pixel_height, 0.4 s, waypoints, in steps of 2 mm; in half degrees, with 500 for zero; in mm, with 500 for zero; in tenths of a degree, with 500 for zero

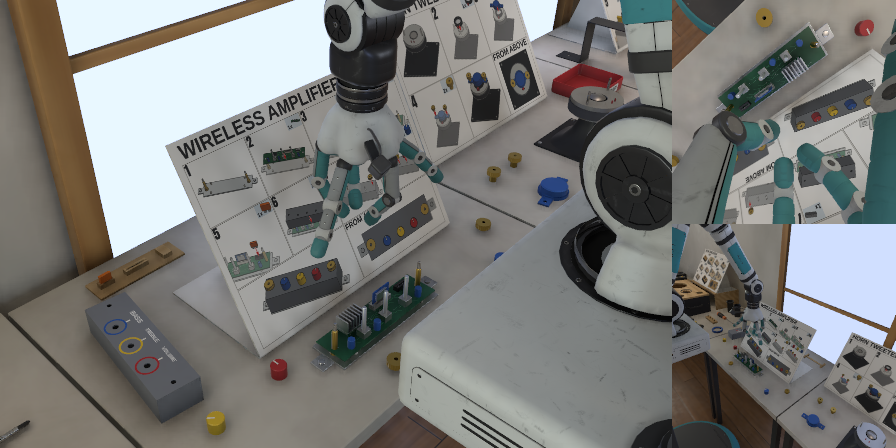R 31 527 771, 0 100 -1, -72 0 69, 24, tips 0 -20 147, 110 -35 132, 12 16 147, -12 16 146, -113 -36 129. Base. Camera 1505, 0 58 81, 100 0 0

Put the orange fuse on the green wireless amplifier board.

R266130546497500503500t500500500i503499497m500500500r500500500l500500500 B500500500
